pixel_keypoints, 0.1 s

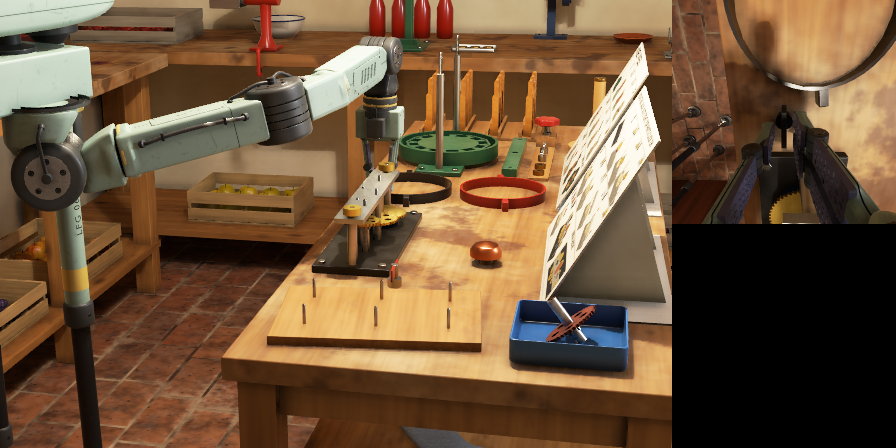R 84 -76 2133, 1 96 29, 97 6 -23, 20. Base. Camera 603, -1 -96 -29

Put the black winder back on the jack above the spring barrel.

R543360502532452502553453502 B500500500
